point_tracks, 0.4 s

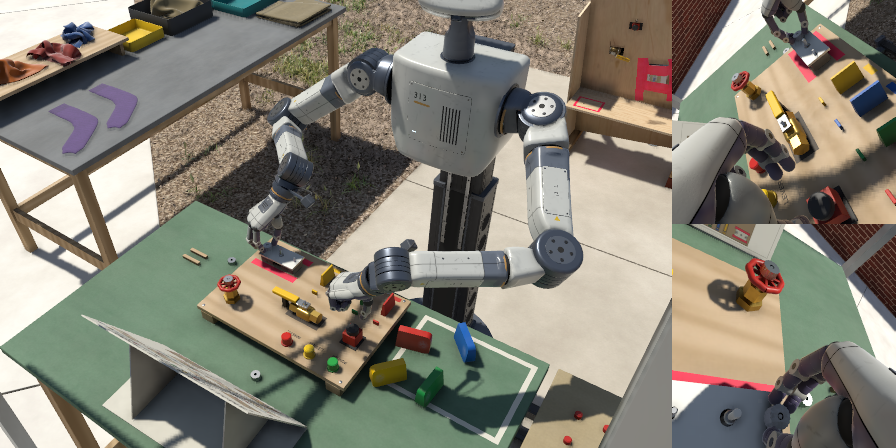R -181 54 1613, 2 76 65, -87 34 -36, 19, tips 15 30 124, 24 64 126, 6 64 126, -10 42 56, -22 42 51. L 35 188 1346, 2 75 66, 82 36 -44, 41, tips 15 -19 124, 24 -75 126, 7 -74 125, -10 -40 66, -22 -39 60. Base. Camera 2013, -3 -76 -65
0: (262.2, 208.4, 1.534)
1: (273.5, 240.8, 1.620)
2: (260.0, 246.0, 1.605)
3: (0.015, 0.030, 0.124)
4: (0.024, 0.064, 0.126)
5: (0.006, 0.064, 0.126)
6: (-0.010, 0.042, 0.056)
7: (-0.022, 0.042, 0.051)
10: (350.6, 270.1, 1.267)
11: (362.4, 314.1, 1.333)
12: (339.4, 302.6, 1.359)
13: (0.015, -0.019, 0.124)
14: (0.024, -0.075, 0.126)
15: (0.007, -0.074, 0.125)
16: (-0.010, -0.040, 0.066)
17: (-0.022, -0.039, 0.060)
base: (0.000, 0.000, 0.000)

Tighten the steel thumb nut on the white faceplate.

0: (261.9, 207.8, 1.535)
1: (269.3, 237.2, 1.630)
2: (263.6, 248.3, 1.598)
3: (0.015, 0.028, 0.124)
4: (0.024, 0.067, 0.126)
5: (0.006, 0.067, 0.125)
6: (-0.010, 0.041, 0.059)
7: (-0.022, 0.041, 0.054)
10: (350.5, 269.8, 1.267)
11: (362.3, 313.9, 1.333)
12: (339.3, 302.4, 1.359)
14: (0.024, -0.075, 0.125)
17: (-0.021, -0.039, 0.060)
